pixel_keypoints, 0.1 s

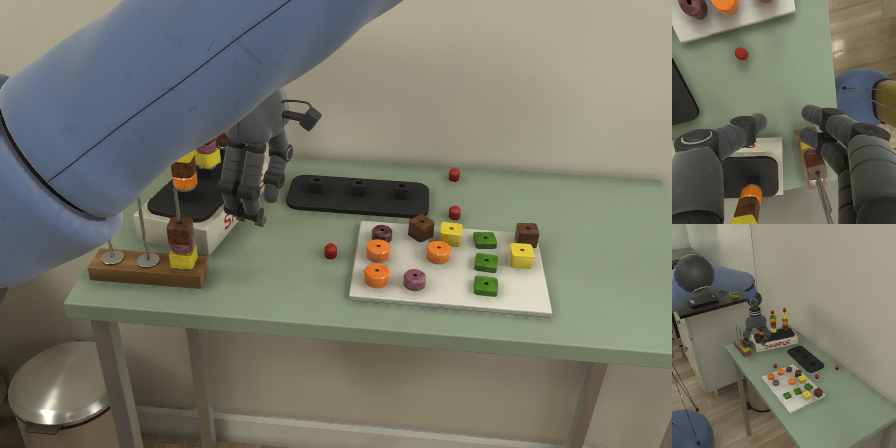R -108 -34 1034, -4 84 54, -40 48 -78, 39, tips 0 -32 177, 15 30 178, -15 30 178. Base. Camera 674, 1 -83 -56

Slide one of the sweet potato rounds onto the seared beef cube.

R464347507477446507450473508t500500500i500500500m500499500 B500500500
